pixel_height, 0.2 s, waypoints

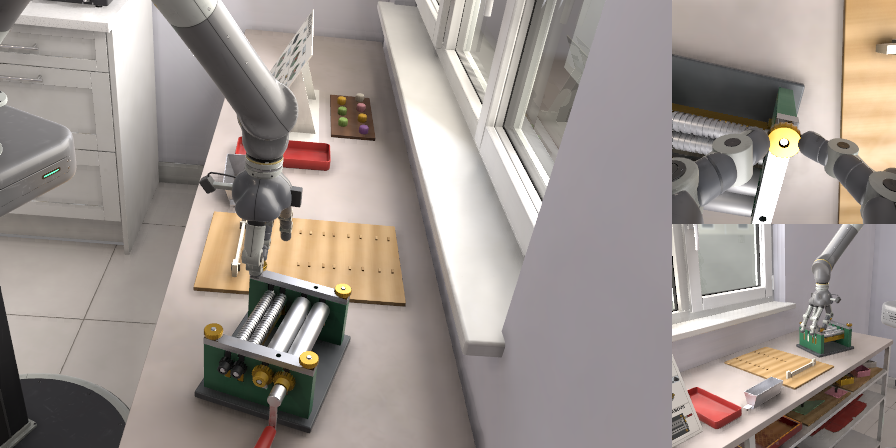R -62 706 960, 0 100 0, 13 0 99, 22, tips 0 -23 175, 30 94 176, 0 22 178, -30 96 176. Base. Camera 858, 6 54 84, 99 -10 0

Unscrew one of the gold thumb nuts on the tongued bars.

R258257153500468500485t500511496i500500500m500482493r500500500
